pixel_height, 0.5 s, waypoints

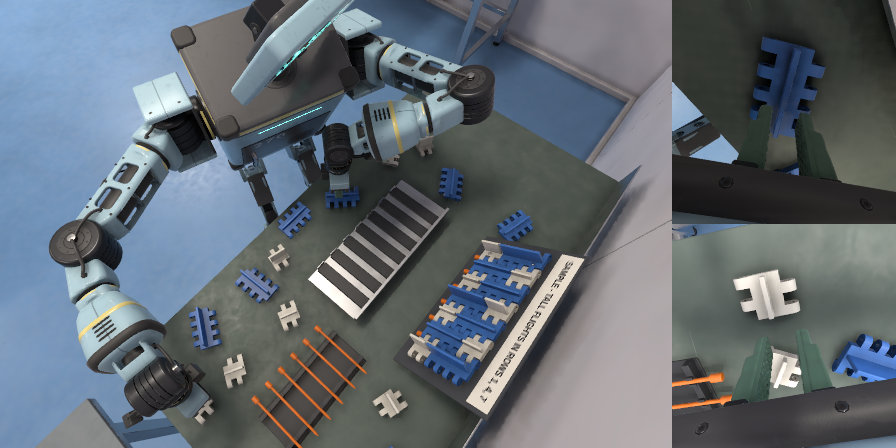R -308 884 24, 0 100 1, -78 -1 62, 24. L 1 904 540, 1 100 0, 8 0 -100, 24. Base. Camera 962, -1 90 43, 100 1 0

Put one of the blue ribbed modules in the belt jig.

R195401049500504500500 L338191046500500500500 B500500500
